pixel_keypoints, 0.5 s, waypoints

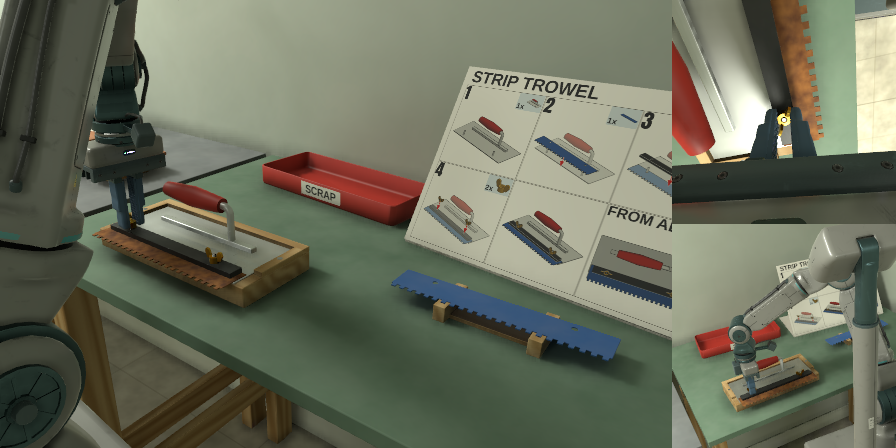R -308 -9 853, -1 92 39, -69 28 -67, 12. Base. Camera 396, 1 -92 -40

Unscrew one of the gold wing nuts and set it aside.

R285373500296478520295502481 B500500501
